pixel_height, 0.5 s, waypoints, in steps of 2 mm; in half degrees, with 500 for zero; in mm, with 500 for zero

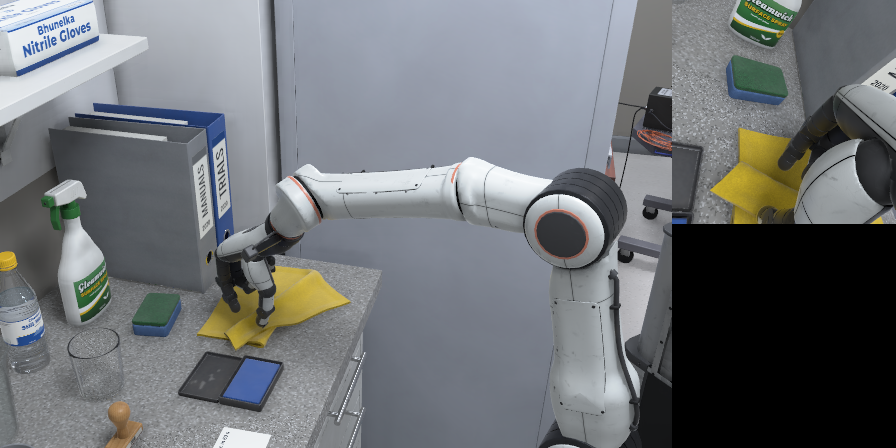R -160 756 1071, 0 100 -1, -76 1 65, 27, tips 21 33 176, 22 101 178, 9 62 105, -14 57 94, -30 55 85. Camera 1717, 0 48 88, 100 0 0

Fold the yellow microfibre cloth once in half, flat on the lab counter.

R276282497500477500501t500500500i499499500m500501500r500500499l500500500
